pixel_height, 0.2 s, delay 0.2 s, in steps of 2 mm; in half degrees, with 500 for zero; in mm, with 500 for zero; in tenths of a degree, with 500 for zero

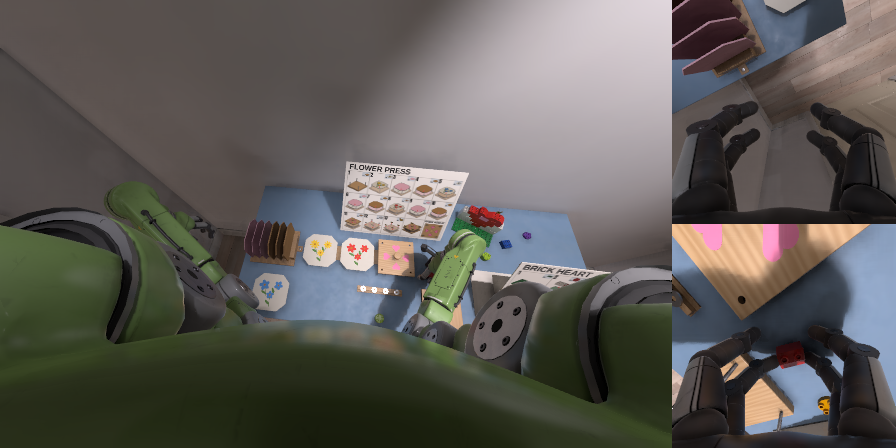R 355 864 186, -10 99 -11, 62 15 77, 51, tips 18 -33 147, 18 35 147, -18 31 149, -18 -13 143. L -443 675 247, 0 100 -1, -54 0 -84, 58, tips 19 37 146, 18 -37 147, -18 -37 147, -18 37 146. Base. Camera 1666, 0 91 42, 100 0 0

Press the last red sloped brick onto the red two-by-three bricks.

R430272399499500501501t500500500i500501500m500494499r500508496 L196241496500500500499i500500500m500500500r500500500 B500500500
